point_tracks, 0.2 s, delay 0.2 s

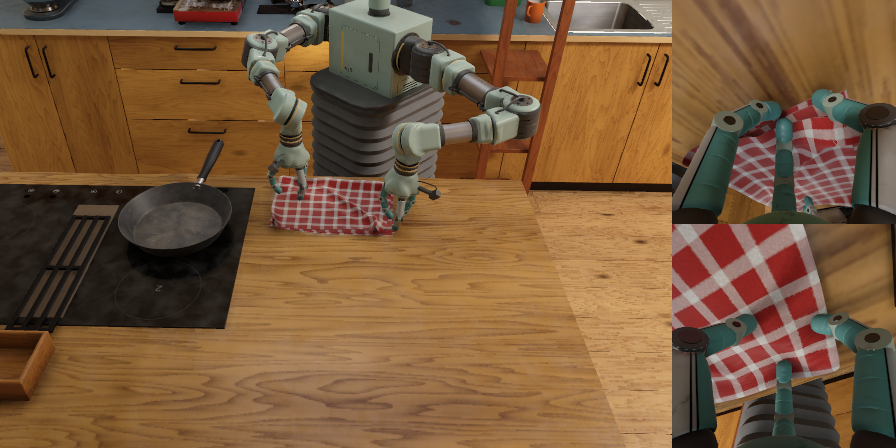R -119 -98 1684, -1 78 62, -52 -53 67, 60, tips 0 -38 146, 33 19 147, -33 19 146. L 154 -21 1590, -11 76 65, -2 65 -76, 26, tips 0 39 147, 11 -6 147, -10 -6 146. Camera 980, 1 -79 -62
0: (290.6, 150.5, 1.610)
1: (299.2, 194.9, 1.657)
2: (285.4, 180.7, 1.711)
3: (0.000, -0.038, 0.146)
4: (0.033, 0.019, 0.147)
5: (-0.033, 0.019, 0.146)
10: (402.2, 178.2, 1.513)
11: (394.3, 220.7, 1.573)
12: (393.4, 209.5, 1.608)
13: (0.000, 0.039, 0.147)
14: (0.011, -0.006, 0.147)
15: (-0.010, -0.006, 0.146)

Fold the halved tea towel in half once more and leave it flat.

0: (290.6, 150.8, 1.610)
1: (299.2, 195.2, 1.657)
2: (285.4, 180.9, 1.711)
3: (0.000, -0.038, 0.147)
4: (0.033, 0.020, 0.147)
5: (-0.033, 0.020, 0.147)
10: (402.5, 179.6, 1.516)
11: (394.4, 221.3, 1.578)
12: (393.7, 211.8, 1.608)
13: (0.000, 0.028, 0.146)
14: (0.010, -0.006, 0.147)
15: (-0.011, -0.006, 0.147)
